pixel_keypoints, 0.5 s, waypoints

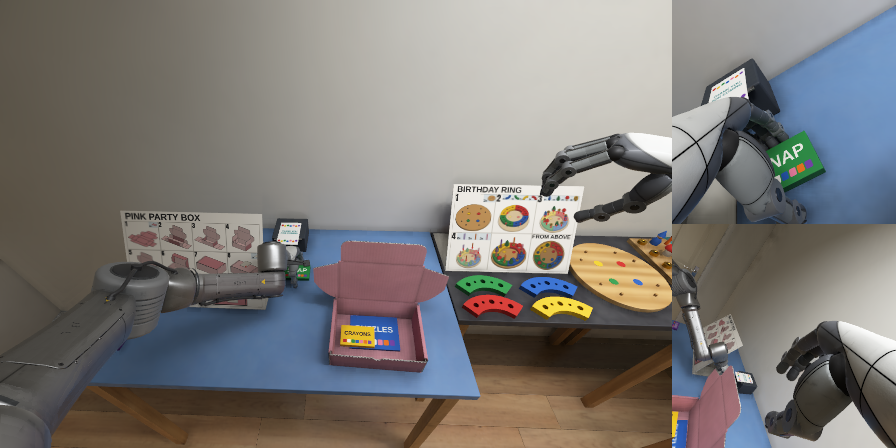R 352 -35 432, -38 48 79, -72 -69 6, 48, tips 13 19 134, 25 83 135, 7 83 135, -11 84 131. L -131 167 976, 12 75 66, 1 66 -75, 77, tips 11 -4 134, 25 -96 135, 6 -97 135, -11 -97 131. Base. Head 0 41. Camera 1590, 0 -75 -66

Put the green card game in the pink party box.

R833382500748489500711441501t500500500i500500500m500500500r500500500 L453535500460585506462558494t501494500i500509500m500510500r500510500 B500500500
